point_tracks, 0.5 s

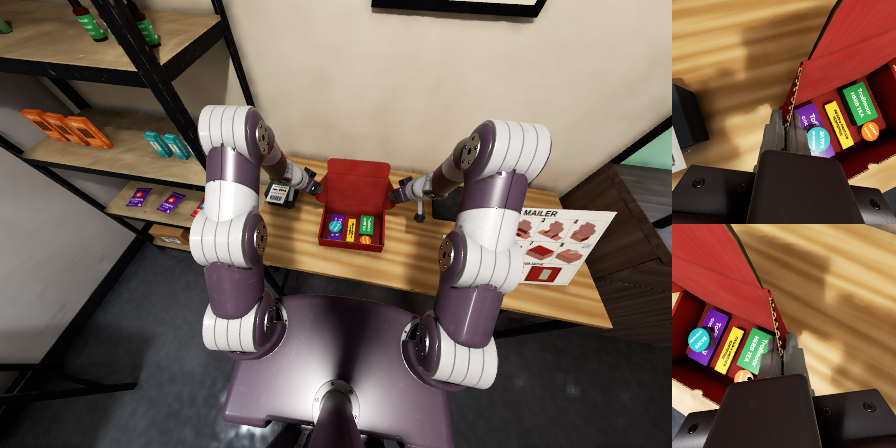R 211 -104 820, -27 0 96, 90 -34 26, 6. L -68 -133 841, 39 8 92, 76 53 -38, 6. Base. Camera 833, 0 -53 -85
0: (412.5, 189.9, 0.704)
1: (389.6, 195.7, 0.816)
2: (395.6, 193.5, 0.823)
10: (299.7, 179.2, 0.731)
11: (319.5, 189.3, 0.836)
12: (314.4, 186.0, 0.845)
base: (0.000, 0.000, 0.000)

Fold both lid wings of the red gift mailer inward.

0: (396.3, 199.9, 0.698)
1: (384.0, 199.0, 0.817)
2: (389.6, 198.9, 0.817)
10: (312.5, 192.0, 0.715)
11: (324.0, 193.4, 0.831)
12: (318.9, 192.2, 0.834)
